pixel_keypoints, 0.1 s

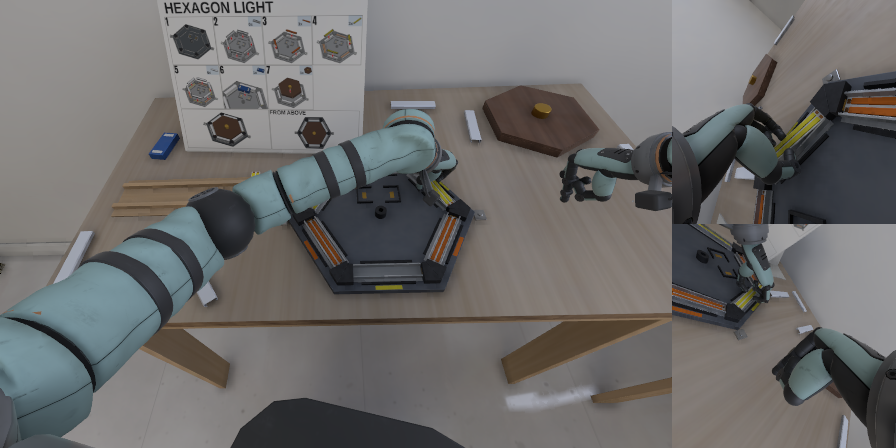R 372 -44 503, 3 59 81, -35 -75 56, 0, tips 18 37 67, 15 39 104, 5 37 62. L 193 -81 633, 0 43 90, -84 49 -23, 7, tips 14 -24 90, 15 -52 92, 6 -37 59. Base. Head 12 46. Camera 494, -3 -59 -81

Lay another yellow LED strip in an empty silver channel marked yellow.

R780367500t501501500i499501500m500499500 L613382500589443502598436499t500499500i500502499m500500500 B500500500
